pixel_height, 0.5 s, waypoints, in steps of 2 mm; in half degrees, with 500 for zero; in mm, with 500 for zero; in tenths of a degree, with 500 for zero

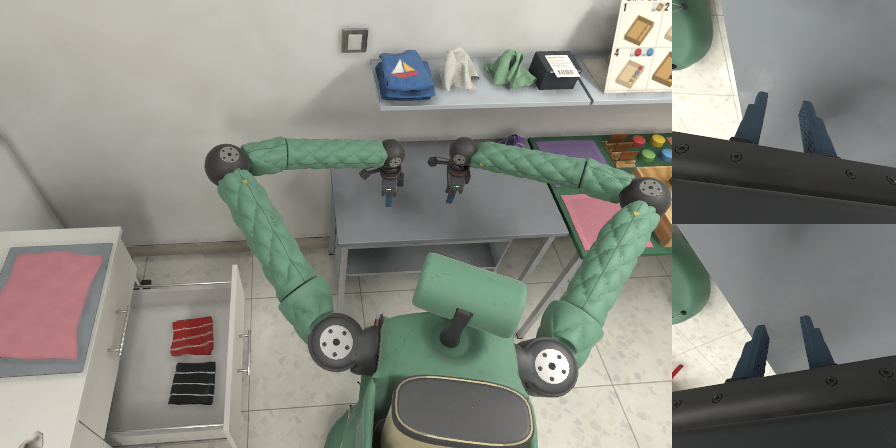R 427 1266 1107, 0 100 1, 10 -1 99, 36. L 219 1267 1087, 9 100 -1, 11 0 99, 36. Base. Camera 2120, 2 79 61, 100 -3 0

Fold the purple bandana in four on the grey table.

R474168417523463491500 L388197426 B500500500
